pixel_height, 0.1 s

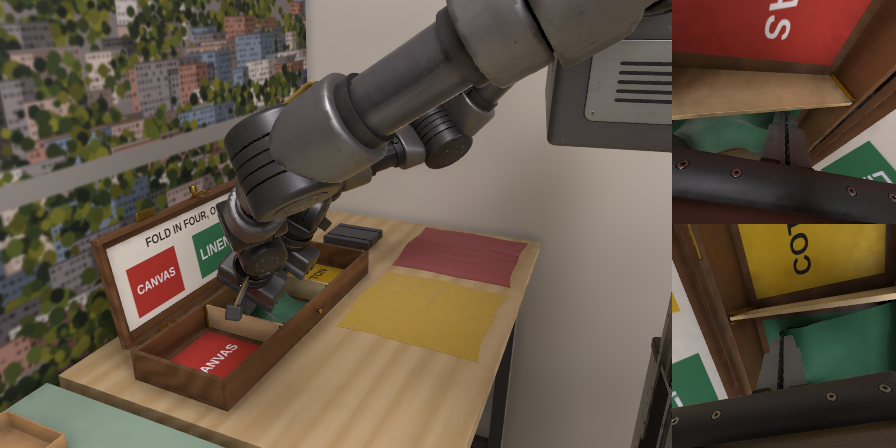R -126 507 1008, -33 89 32, 82 44 -37, 3. L -165 509 924, -21 81 54, -85 -43 31, 2. Base. Camera 553, 0 35 93, 100 1 0

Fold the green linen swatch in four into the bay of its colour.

R266289031500499500503 L239311028500500500498 B500500500
